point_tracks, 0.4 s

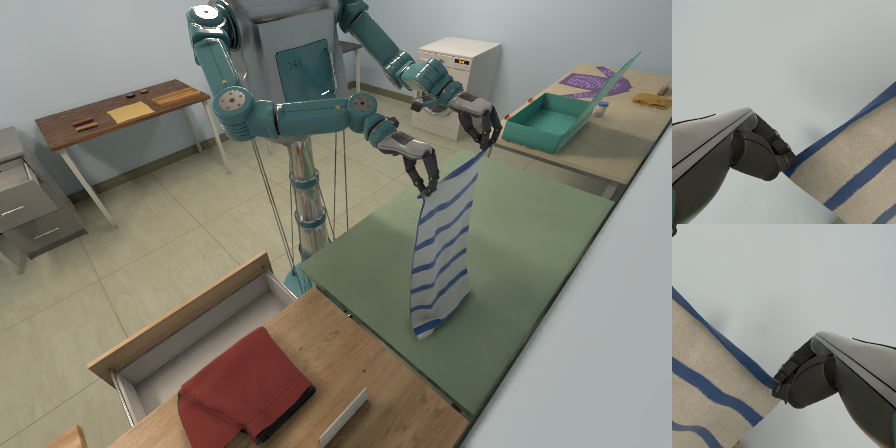R 199 -79 697, 37 87 31, 55 6 -83, 1, tips 12 39 123, 19 54 124, 3 57 126. L 367 -198 794, 38 86 33, -58 -5 81, 0, tips 11 -49 121, 20 -46 123, 3 -53 124. Base. Camera 1745, -7 -74 -67
0: (409.6, 134.1, 0.659)
1: (422.2, 187.1, 0.705)
2: (429.8, 186.8, 0.688)
3: (0.012, 0.039, 0.123)
4: (0.019, 0.054, 0.124)
5: (0.003, 0.057, 0.126)
10: (470.8, 95.4, 0.755)
11: (478.6, 143.9, 0.802)
12: (486.3, 142.7, 0.786)
13: (0.011, -0.049, 0.121)
14: (0.020, -0.046, 0.123)
15: (0.003, -0.053, 0.124)
base: (0.000, 0.000, 0.000)

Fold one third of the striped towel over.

0: (397.7, 137.2, 0.688)
1: (408.3, 187.6, 0.740)
2: (415.0, 187.8, 0.724)
3: (0.019, 0.065, 0.112)
4: (0.020, 0.037, 0.117)
5: (0.005, 0.047, 0.121)
10: (457.7, 99.7, 0.785)
11: (463.9, 146.3, 0.837)
12: (471.1, 145.6, 0.821)
13: (0.018, -0.066, 0.112)
14: (0.019, -0.035, 0.116)
15: (0.004, -0.044, 0.120)
